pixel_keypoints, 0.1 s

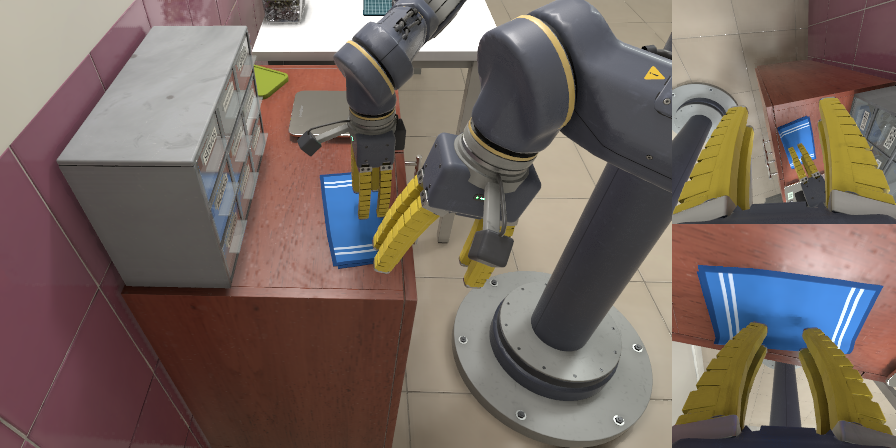R 54 -40 781, 3 69 72, -11 -71 69, 42. L 100 44 525, -24 67 70, -97 -18 -16, 81. Camera 1284, -2 -69 -72

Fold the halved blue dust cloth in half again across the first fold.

R534395525534498525529463519 L636440500547547501629568499
